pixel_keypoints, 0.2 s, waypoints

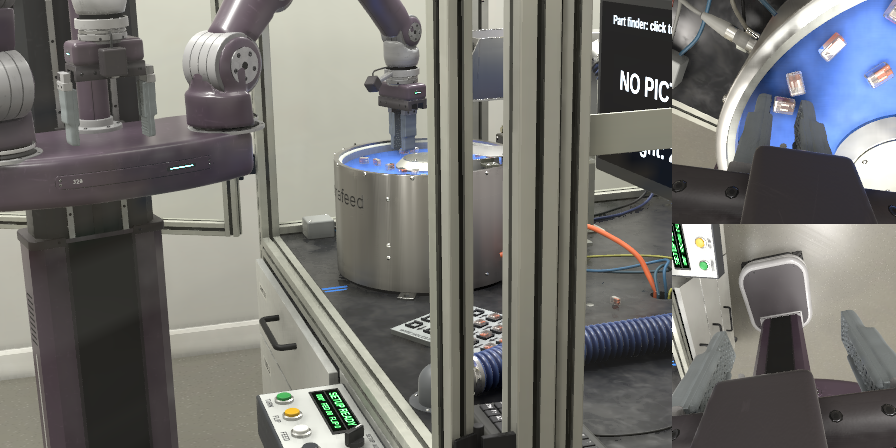R -303 -125 1508, 4 96 27, -88 16 -46, 94. L 134 -162 2251, 3 96 27, 59 20 -78, 23. Base. Camera 673, -4 -96 -27

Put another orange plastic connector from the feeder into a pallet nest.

R268227500316353500235368500 L564293500 B500500499
